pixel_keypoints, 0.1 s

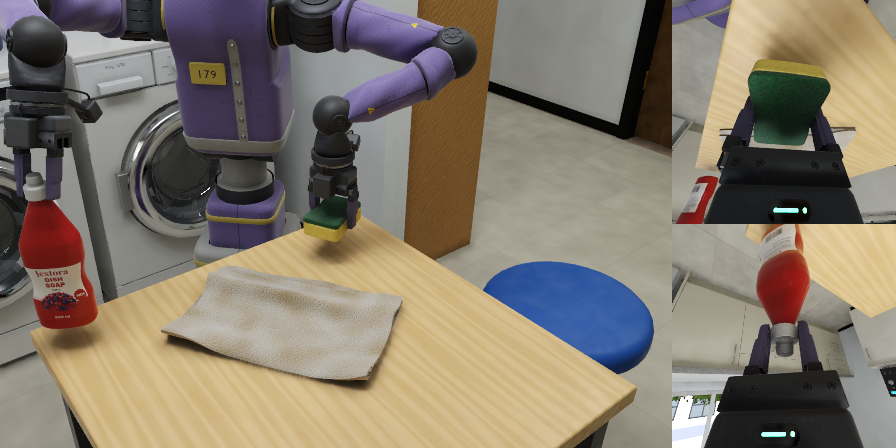R -374 -45 868, -7 98 19, 98 11 -19, 30. L -5 -13 1160, 0 86 51, 89 23 -40, 58. Camera 638, 0 -86 -50

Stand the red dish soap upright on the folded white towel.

R203299500197442496211445502 L496389500516495501477480499
